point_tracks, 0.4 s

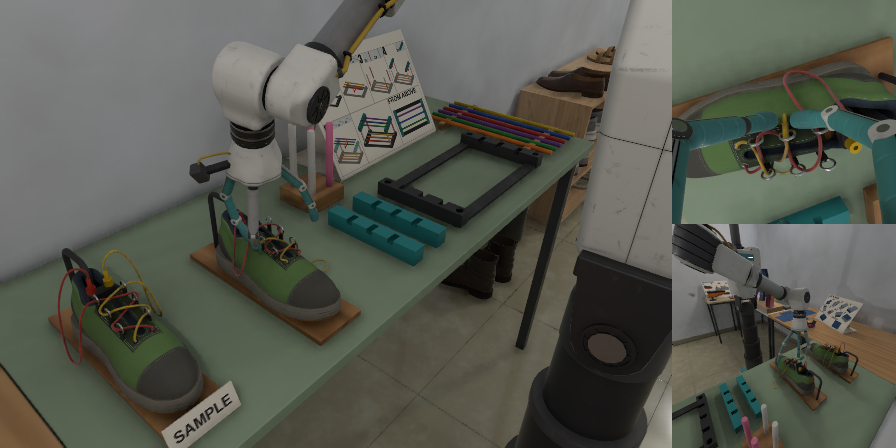R -128 25 871, -7 71 70, -4 -71 71, 76, tips 0 -13 199, 11 6 200, -93 53 196. Camera 1419, 1 -84 -54
0: (254.0, 182.1, 0.787)
1: (254.5, 260.4, 0.837)
2: (258.2, 217.8, 0.905)
3: (0.000, -0.013, 0.199)
4: (0.011, 0.006, 0.200)
5: (-0.093, 0.053, 0.196)

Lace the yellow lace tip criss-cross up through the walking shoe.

0: (254.1, 186.8, 0.794)
1: (254.5, 264.2, 0.844)
2: (258.2, 221.5, 0.912)
4: (0.011, 0.006, 0.199)
5: (-0.092, 0.053, 0.195)
